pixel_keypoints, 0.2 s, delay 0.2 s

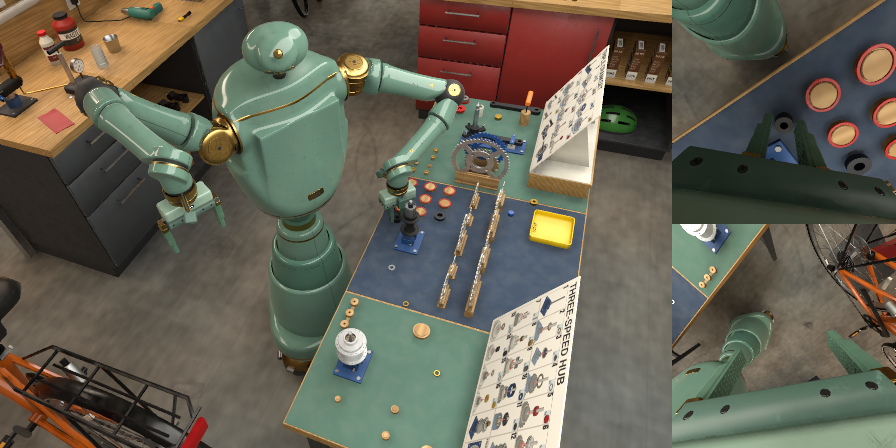R -319 23 1205, 8 68 73, -79 49 -37, 110. L 203 -27 1735, 7 68 73, 92 -33 21, 31. Base. Camera 2143, -8 -68 -73

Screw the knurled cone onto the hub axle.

R347458500 L560446498564482497555488498 B500500500
